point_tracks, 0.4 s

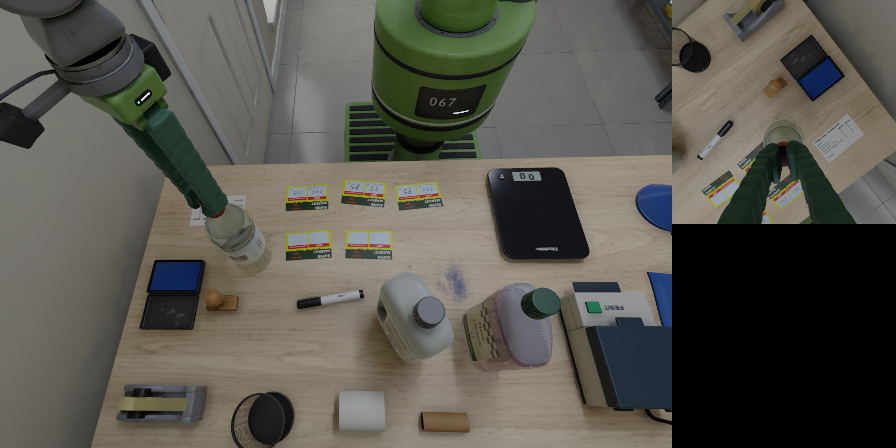R -194 -41 493, 5 44 90, -85 -45 27, 7. Camera 681, -6 -43 -90
0: (161.8, 141.7, 0.385)
1: (210.5, 199.5, 0.489)
2: (196.8, 191.6, 0.496)

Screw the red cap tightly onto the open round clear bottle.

0: (172.4, 156.8, 0.408)
1: (218.5, 207.9, 0.512)
2: (204.9, 199.6, 0.520)
